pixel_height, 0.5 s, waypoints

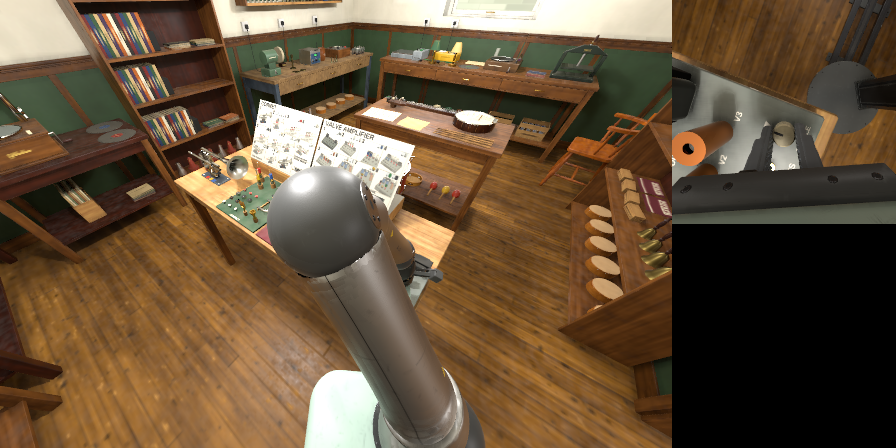R 200 639 306, 25 97 -5, -19 0 -98, 25. Head 5 46. Camera 718, 0 72 70, 100 0 0

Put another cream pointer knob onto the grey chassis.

R402298081500500499515 E499500
